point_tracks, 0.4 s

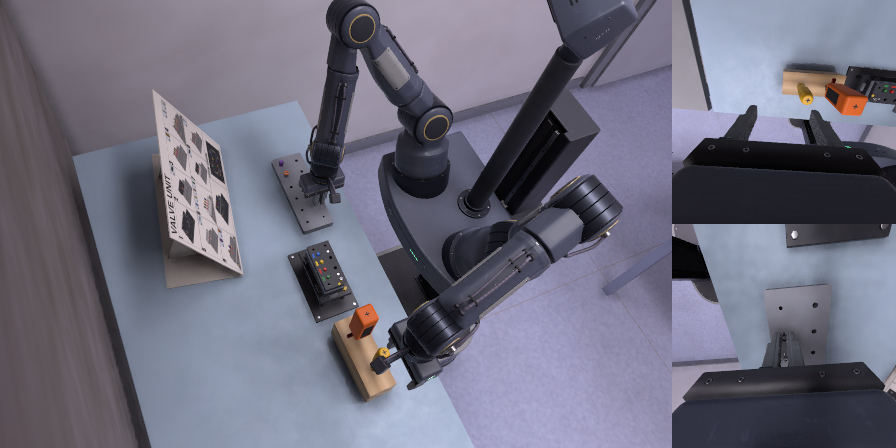R -48 -65 1539, -12 49 86, -91 30 -30, 8. L 131 275 1095, -12 48 87, -41 -82 40, 76. Base. Camera 1349, 12 -49 -86
0: (322.0, 174.9, 1.436)
1: (322.0, 198.1, 1.544)
2: (312.7, 201.0, 1.535)
10: (417.1, 345.3, 0.991)
11: (390.8, 341.2, 1.114)
12: (413.3, 386.2, 1.076)
base: (0.000, 0.000, 0.000)

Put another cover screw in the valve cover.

0: (322.9, 165.9, 1.385)
1: (321.6, 191.0, 1.492)
2: (314.7, 193.1, 1.486)
10: (417.3, 345.1, 0.991)
11: (390.9, 341.0, 1.114)
12: (413.4, 386.1, 1.076)
